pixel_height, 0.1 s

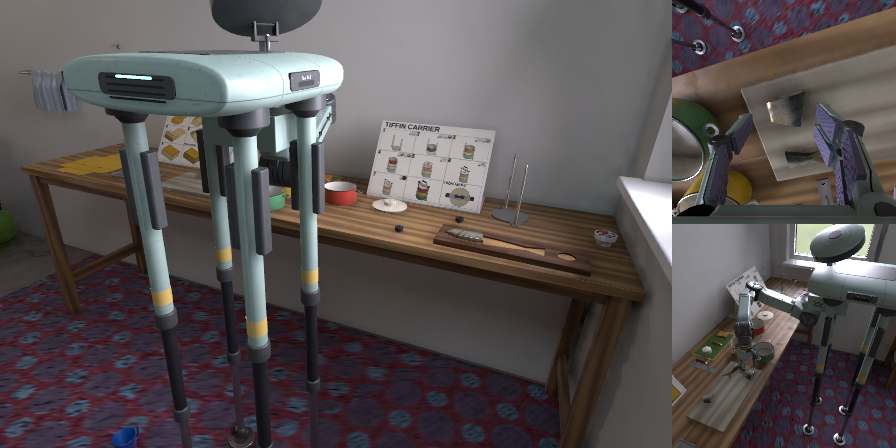R -404 465 1486, 0 100 0, -77 0 64, 72. Base. Camera 548, 1 40 92, 100 -2 0

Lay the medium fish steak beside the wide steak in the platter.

R223176082500500500496 B500500500
